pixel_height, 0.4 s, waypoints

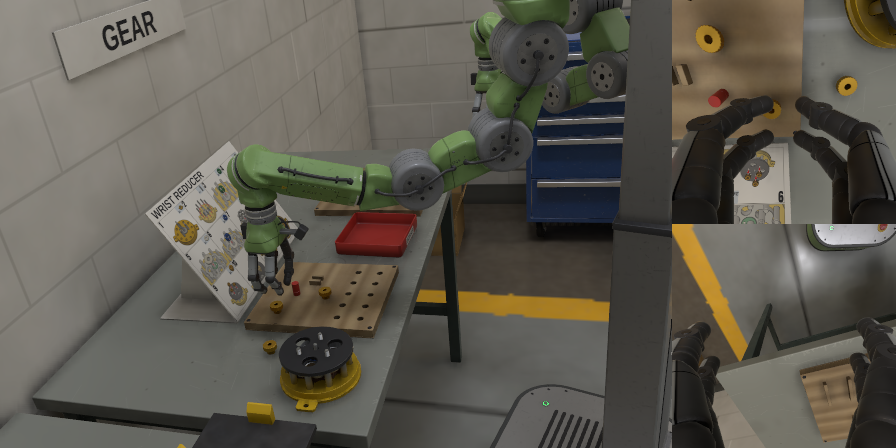R 361 617 1798, 0 100 0, -54 0 -84, 126, tips 18 -74 147, 18 74 147, -18 74 147, -18 -74 147. L -218 676 1139, -1 100 0, -34 0 -94, 19, tips 18 17 147, 18 -18 146, -18 -17 147, -18 17 147. Base. Camera 761, -6 44 90, 99 14 0

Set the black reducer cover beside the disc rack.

R490119144500500500500 L304316094500494499501t500501500i500500500m500500500r500500500 B500500500
